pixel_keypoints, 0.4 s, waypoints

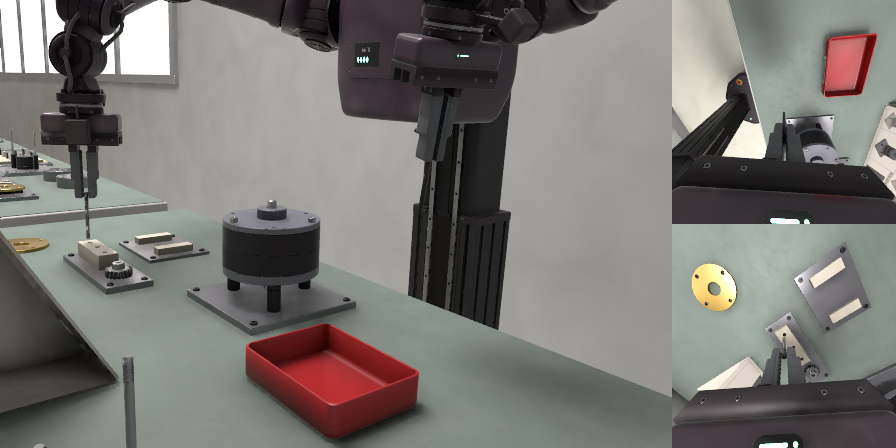R -400 -54 950, -4 98 22, 98 -1 20, 9. L 107 -85 672, -12 92 37, -88 8 -47, 5. Base. Camera 293, 4 -97 -22

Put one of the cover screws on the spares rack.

R248336502244449502259448501 L613224502586387501601387498 B500501500
